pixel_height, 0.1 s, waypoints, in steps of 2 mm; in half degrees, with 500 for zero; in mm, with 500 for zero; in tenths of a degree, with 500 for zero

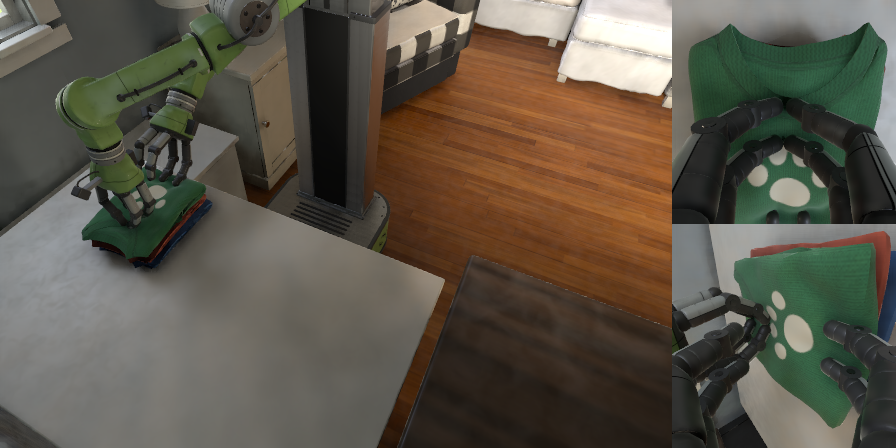R -384 637 676, -31 62 -72, 24 79 57, 65, tips 18 -41 147, 18 41 147, -18 41 147, -18 -41 147. L -418 662 580, -4 99 -9, -91 0 41, 1, tips 18 9 146, 18 -9 146, -18 -8 145, -18 8 146. Base. Camera 1490, 0 76 65, 100 0 0

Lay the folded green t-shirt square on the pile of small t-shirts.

R157175426501500499503t500500500i500503499m500501500r500500500 L133216412499500500514t500508501i500492501m500491502r500508501 B500500500
